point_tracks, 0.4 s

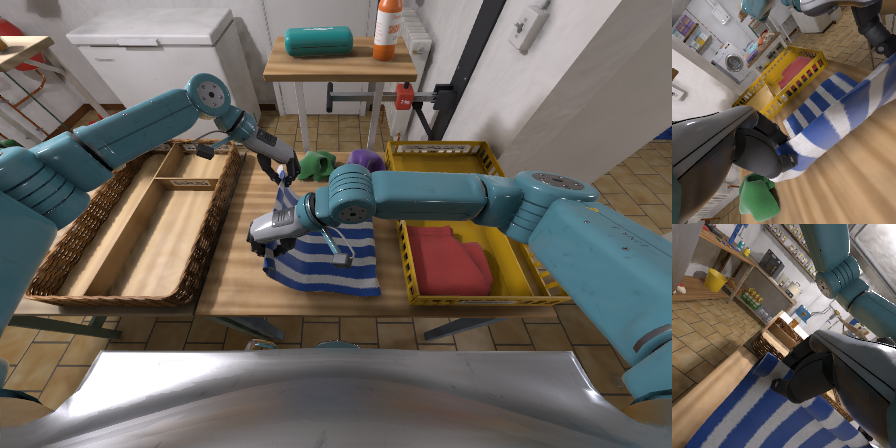R -131 56 456, -28 53 81, -96 -15 -23, 2, tips 16 39 123, 21 56 124, 4 58 125. L -132 -108 562, -2 54 84, -100 -1 -1, 2, tips 16 -39 124, 22 -55 125, 4 -56 124. Base. Head 0 57. Camera 581, 0 -54 -84
0: (273.7, 218.9, 0.359)
1: (276.1, 251.4, 0.458)
2: (264.8, 250.0, 0.453)
3: (0.016, 0.039, 0.123)
4: (0.021, 0.056, 0.124)
5: (0.004, 0.058, 0.125)
10: (271.6, 138.9, 0.461)
11: (277.9, 179.8, 0.562)
12: (286.6, 179.9, 0.562)
13: (0.016, -0.039, 0.124)
14: (0.022, -0.055, 0.125)
15: (0.004, -0.056, 0.124)
base: (0.000, 0.000, 0.000)
head: (0.001, 1.000)

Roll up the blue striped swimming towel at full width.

0: (252.6, 239.2, 0.415)
1: (255.8, 263.7, 0.514)
2: (246.6, 262.6, 0.508)
3: (0.017, 0.051, 0.119)
4: (0.020, 0.048, 0.122)
5: (0.004, 0.054, 0.123)
10: (260.8, 162.9, 0.517)
11: (261.6, 195.4, 0.615)
12: (269.1, 196.2, 0.618)
13: (0.017, -0.051, 0.119)
14: (0.021, -0.045, 0.121)
15: (0.004, -0.051, 0.123)
